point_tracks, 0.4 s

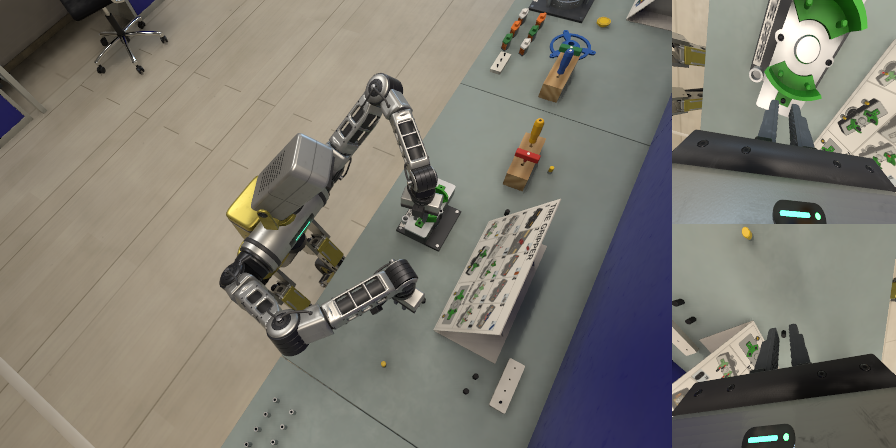R 178 215 1160, 13 46 88, -77 -50 38, 16. L 258 -21 1298, 14 46 88, 92 27 -29, 16. Base. Camera 1316, -13 -46 -88
0: (400.2, 287.3, 1.055)
1: (405.6, 305.6, 1.153)
2: (394.8, 298.1, 1.167)
10: (421.1, 195.6, 1.193)
11: (425.2, 217.7, 1.293)
12: (413.7, 214.5, 1.303)
base: (0.000, 0.000, 0.000)

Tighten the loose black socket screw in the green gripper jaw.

0: (400.0, 287.2, 1.055)
1: (405.6, 305.5, 1.153)
2: (394.7, 298.0, 1.167)
10: (421.1, 195.4, 1.193)
11: (425.4, 216.6, 1.294)
12: (413.5, 215.3, 1.302)
